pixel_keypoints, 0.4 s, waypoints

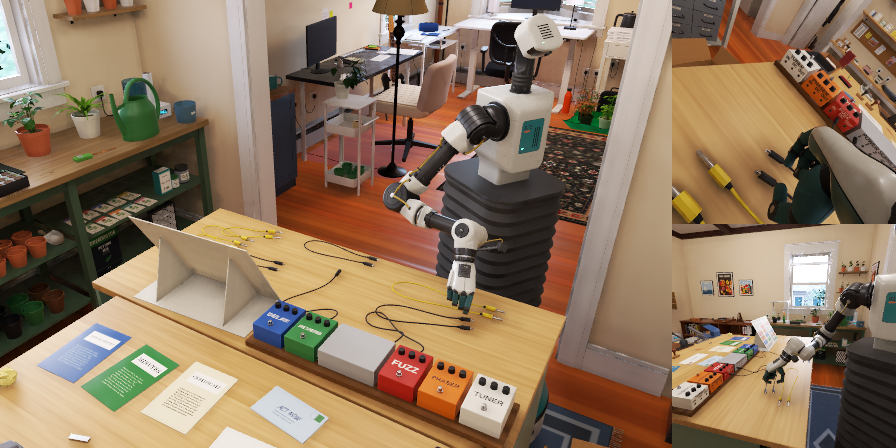R 373 246 1659, 1 88 47, -22 46 -86, 12, tips 18 28 107, 18 66 108, 6 43 74, -10 40 66, -22 39 59. Base. Camera 1051, 0 -88 -48

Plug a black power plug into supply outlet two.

R631574499627620502627633497t500500500i500500500m500500500r500500500l500500500 B500500500
